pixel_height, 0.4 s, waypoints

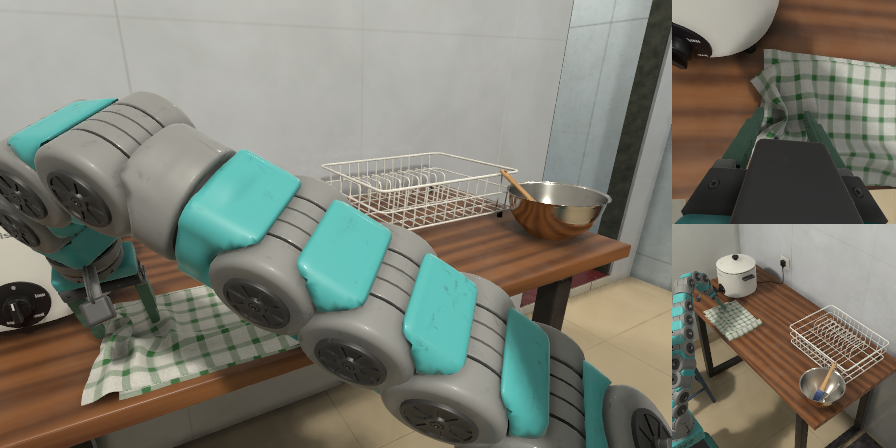R -291 307 459, -12 88 45, 91 -8 40, 58. Camera 341, 0 34 94, 100 1 0

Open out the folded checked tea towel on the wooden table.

R131327019502501498500
